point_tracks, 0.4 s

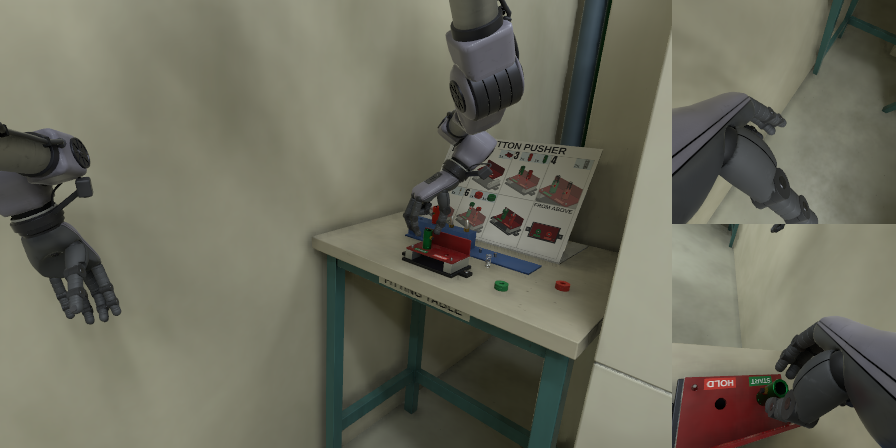R 216 13 994, -2 95 30, -99 2 -12, 32, tips 15 24 125, 23 71 125, 5 70 125, -11 40 66, -27 38 60. L -366 128 635, 39 90 -20, 13 -27 -96, 96, tips 15 12 123, 26 -105 124, 5 -106 125, -16 -106 122, -40 -102 103. Base. Camera 1253, 1 -95 -30
0: (430.7, 178.5, 0.958)
1: (436.9, 228.2, 0.997)
2: (415.6, 228.6, 0.991)
3: (0.015, 0.024, 0.125)
4: (0.023, 0.071, 0.125)
5: (0.005, 0.070, 0.125)
6: (-0.011, 0.040, 0.066)
7: (-0.027, 0.038, 0.060)
10: (71.9, 235.7, 0.659)
11: (75.1, 304.5, 0.579)
12: (108.0, 310.1, 0.690)
13: (0.015, 0.012, 0.123)
14: (0.026, -0.105, 0.124)
15: (0.005, -0.106, 0.125)
16: (-0.016, -0.106, 0.122)
17: (-0.040, -0.102, 0.103)
base: (0.000, 0.000, 0.000)

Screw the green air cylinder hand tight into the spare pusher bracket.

0: (430.9, 180.9, 0.960)
1: (437.9, 230.5, 0.998)
2: (415.8, 231.1, 0.992)
3: (0.015, 0.023, 0.125)
4: (0.023, 0.072, 0.125)
5: (0.005, 0.071, 0.125)
6: (-0.012, 0.040, 0.066)
10: (72.0, 235.6, 0.659)
11: (75.2, 304.3, 0.580)
12: (108.0, 309.9, 0.691)
